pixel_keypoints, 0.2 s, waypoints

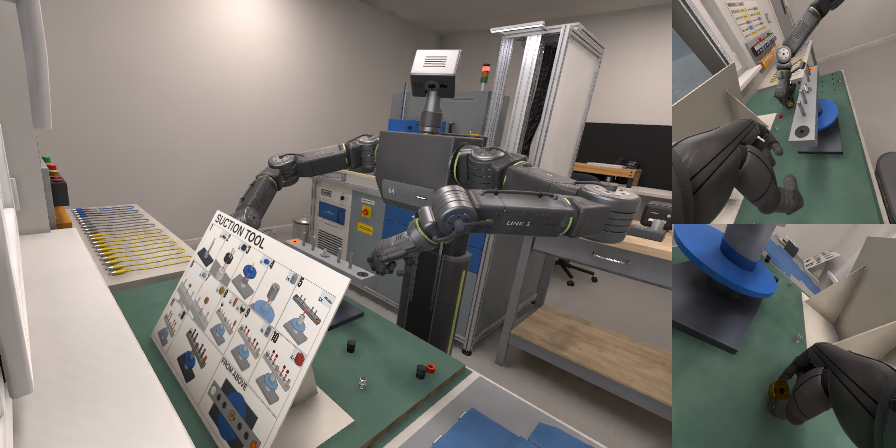R -216 188 925, -8 96 27, 40 28 -88, 11, tips 13 23 104, 14 57 105, 5 36 58, -8 34 52, -17 33 47. L 112 107 732, -2 86 51, 97 14 -20, 17, tips 14 -19 90, 14 -60 92, 5 -37 62, -8 -34 55, -18 -33 50. Base. Camera 1273, 8 -96 -27

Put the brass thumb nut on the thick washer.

R419536497417596492420601502t501512497i501489497m500500497r500500498l500500498 L558502501558577502544572500t499500500m500500500r500500500l500500500 B500500500
